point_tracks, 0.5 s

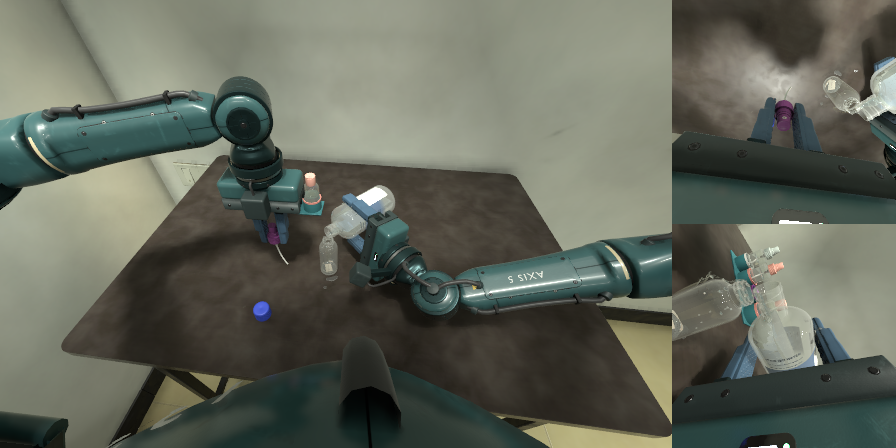R 23 -15 498, -57 -57 59, 7 -76 -65, 64. L -105 18 450, 0 71 71, 100 7 -7, 22. Base. Head 5 45. Camera 442, 0 -71 -71
0: (391.3, 255.4, 0.427)
1: (345.0, 231.2, 0.526)
2: (349.6, 196.8, 0.471)
10: (259.1, 175.0, 0.365)
11: (285.6, 234.5, 0.448)
12: (261.4, 232.7, 0.451)
base: (0.000, 0.000, 0.000)
head: (0.088, 0.786)

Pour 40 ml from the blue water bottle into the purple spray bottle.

0: (392.0, 255.1, 0.426)
1: (345.8, 229.0, 0.522)
2: (349.9, 198.6, 0.473)
10: (259.1, 175.0, 0.364)
11: (279.2, 234.0, 0.449)
12: (267.7, 233.2, 0.450)
